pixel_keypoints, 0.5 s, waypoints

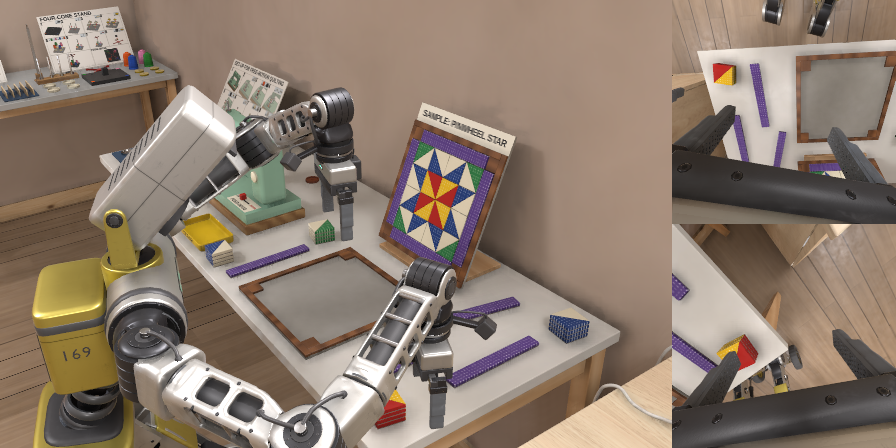R 145 268 1073, 4 89 46, 11 45 -88, 110. L 2 -9 1233, 4 89 46, -28 -43 86, 110. Base. Camera 1658, -4 -89 -46

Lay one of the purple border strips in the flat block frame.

R591657502581711502600793502 L496399501489469501509514501 B519500509
